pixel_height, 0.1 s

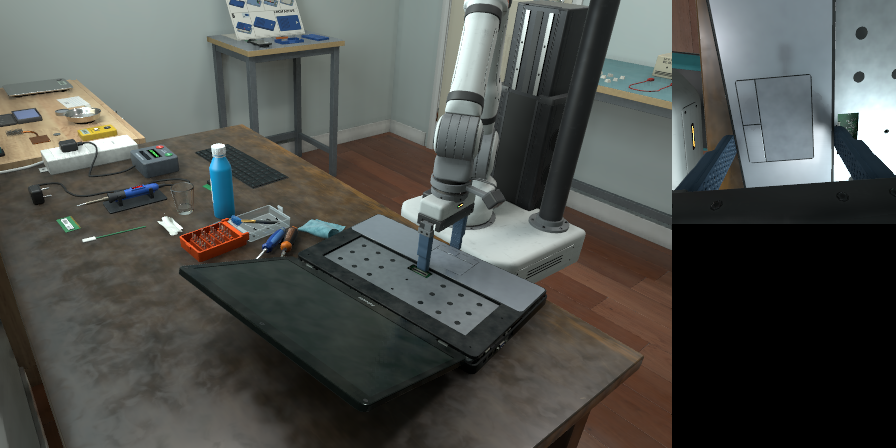R 204 510 809, -1 100 -1, -69 -1 -72, 96. Base. Camera 546, 1 49 87, 100 -2 0

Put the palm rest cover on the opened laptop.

R439251037500500500490 B500500500
